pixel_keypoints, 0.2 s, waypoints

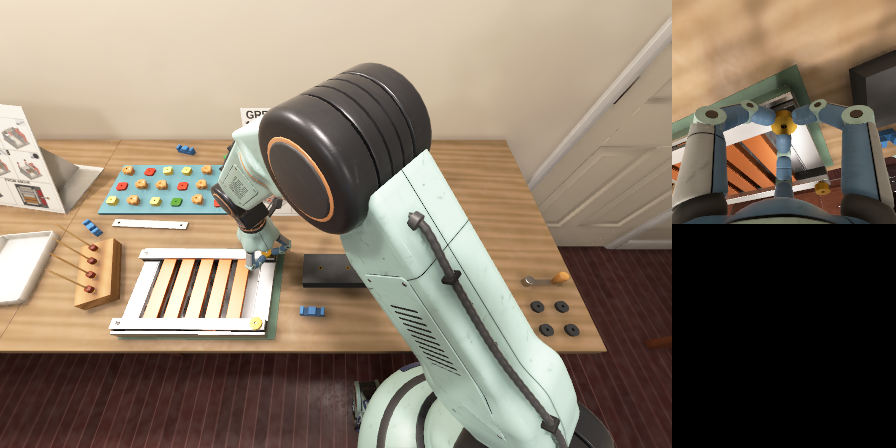R -178 79 724, 0 54 84, 58 68 -44, 21, tips 0 -19 131, 17 9 131, -16 9 131. Base. Head 0 57. Camera 696, 0 -54 -84

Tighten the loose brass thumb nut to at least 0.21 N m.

R420506497429537494433549501t500511492i483492487m515492488 B500500500
